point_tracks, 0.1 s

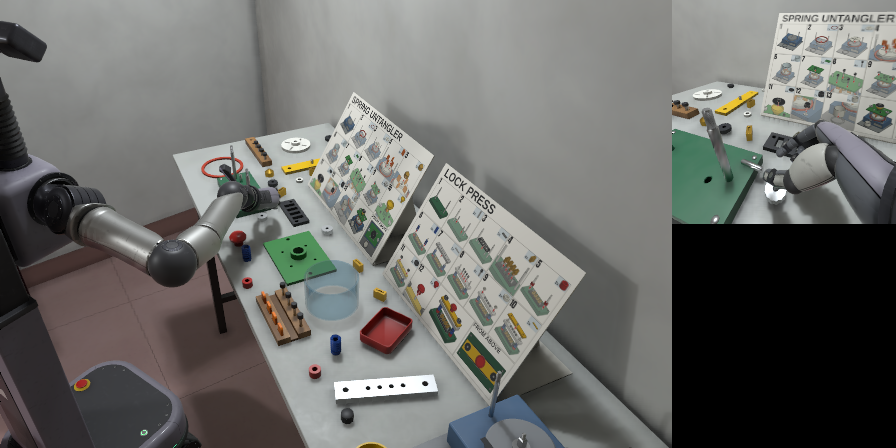R -191 -60 1562, -22 21 95, 94 -20 26, 11, tips 12 22 105, 13 56 106, 6 37 62, -8 34 56. Base. Camera 887, -2 -82 -57
0: (268.2, 188.6, 1.447)
1: (257.5, 201.6, 1.558)
2: (269.0, 199.3, 1.566)
3: (0.012, 0.022, 0.105)
4: (0.013, 0.056, 0.106)
5: (0.006, 0.037, 0.062)
6: (-0.008, 0.034, 0.056)
base: (0.000, 0.000, 0.000)

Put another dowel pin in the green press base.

0: (269.2, 190.0, 1.466)
1: (257.3, 203.1, 1.575)
2: (268.5, 200.7, 1.584)
3: (0.013, 0.023, 0.105)
5: (0.005, 0.037, 0.062)
